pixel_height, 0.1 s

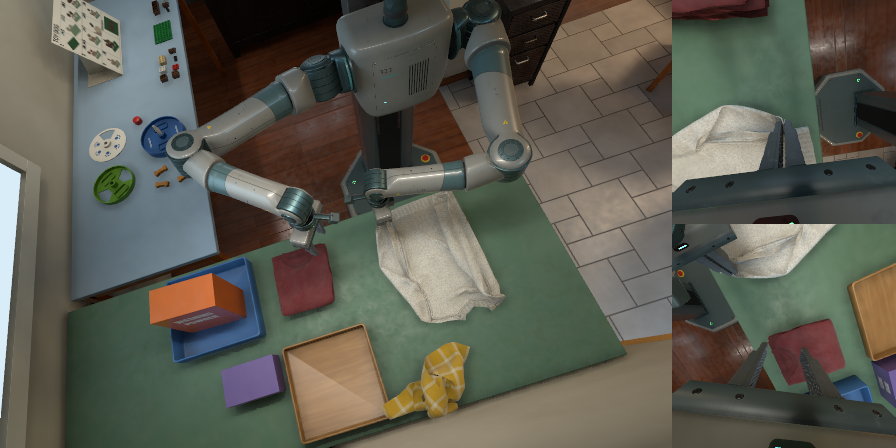R -222 1033 375, 0 100 0, -28 0 -96, 60. L -33 1163 485, 0 100 0, -25 0 97, 5. Base. Camera 1244, -15 91 38, 99 16 0

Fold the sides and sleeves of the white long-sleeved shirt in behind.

R317240211 L381219118501494500501 B500500500
